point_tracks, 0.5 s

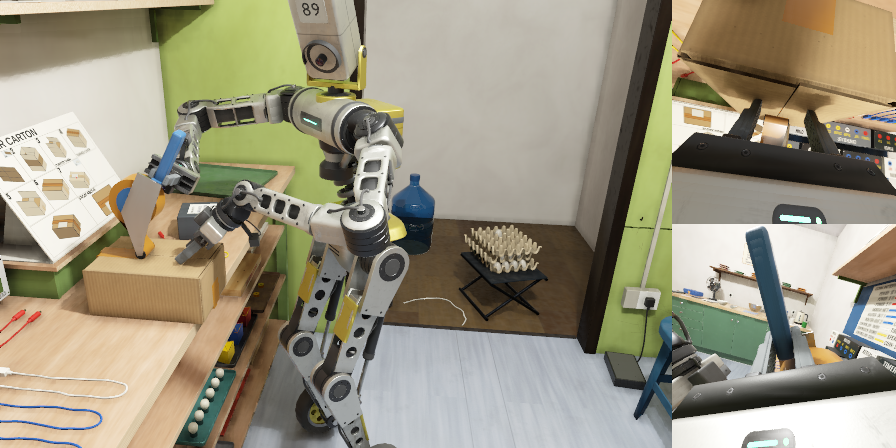R -378 -102 1202, 1 15 -99, -87 -48 -8, 22. L -337 62 1265, -74 59 33, -10 38 -92, 60. Base. Camera 675, 1 -92 -38
0: (174.6, 172.4, 1.321)
1: (168.2, 180.5, 1.204)
2: (150.6, 171.1, 1.201)
10: (221.8, 219.3, 1.226)
11: (179.7, 258.3, 1.229)
12: (192.0, 243.3, 1.302)
base: (0.000, 0.000, 0.000)

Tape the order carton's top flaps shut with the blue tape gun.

0: (174.6, 173.2, 1.321)
1: (163.5, 178.8, 1.203)
2: (155.0, 174.4, 1.202)
10: (223.8, 213.7, 1.209)
11: (186.3, 249.2, 1.237)
12: (191.3, 242.7, 1.267)
